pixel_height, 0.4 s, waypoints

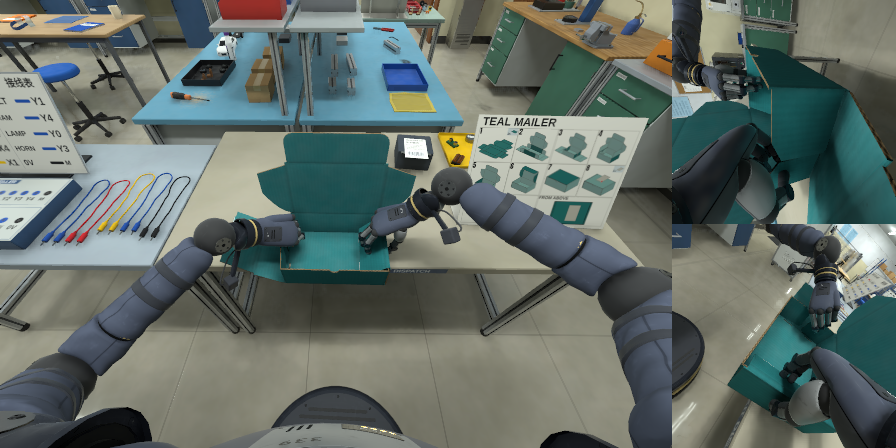R 117 525 355, -1 100 0, -100 -1 2, 35, tips 18 32 126, 21 81 126, 3 83 126, -10 40 66, -22 39 60. L -121 537 417, 4 68 73, -100 -2 7, 0, tips 17 -37 106, 19 -50 108, 6 -45 63, -10 -43 56, -22 -42 51. Base. Head 2 50. Camera 586, 0 77 64, 100 0 0

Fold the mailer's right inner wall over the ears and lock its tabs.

R382248060500500500480t501521494i501498500m500498501r500500500l500500500 L290231046499500501501t504479485i505519484m500500500r500500500l500500500 B500500500
